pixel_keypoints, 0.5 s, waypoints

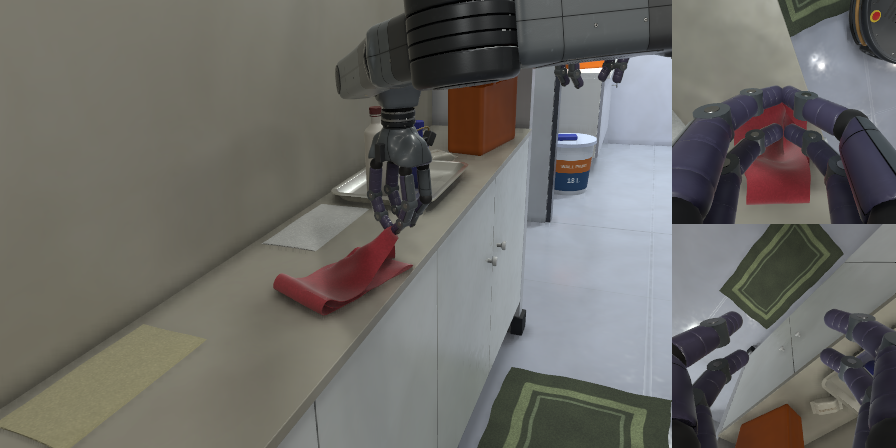R 559 -322 1280, 7 93 36, -95 17 -26, 79, tips 22 -49 176, 22 49 176, -22 49 176, -22 -49 176. L 120 -7 1086, 6 93 37, 64 24 -73, 0, tips 22 4 177, 22 -9 177, -22 -9 178, -22 9 178. Camera 1320, -7 -93 -36

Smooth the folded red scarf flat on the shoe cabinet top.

R757193500772276501732283499t500500500i500501500m500501500r500499500 L549385511554479511547476511t500483491i500524488m500526487r500475487
